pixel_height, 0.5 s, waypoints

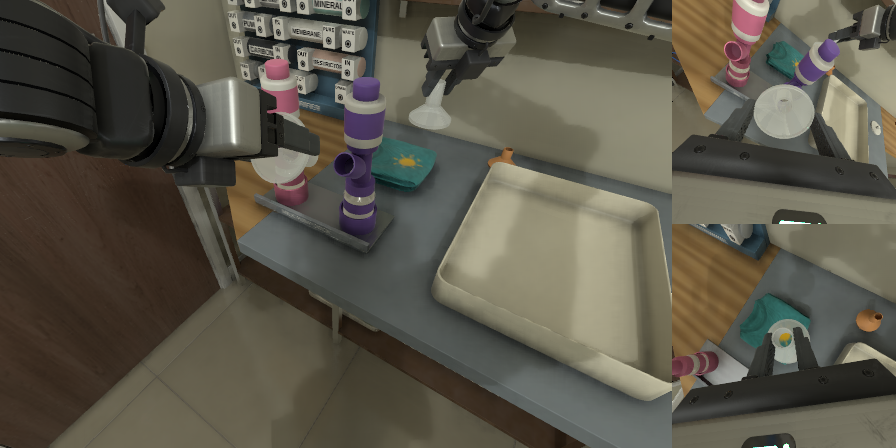R 174 193 550, -11 82 57, 98 0 19, 26. L -65 169 300, 42 57 71, 91 -28 -32, 75. Base. Head -15 43. Camera 393, 0 68 73, 100 0 0

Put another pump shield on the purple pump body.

R437086200500500500474 L214124221480469467490 B500500500
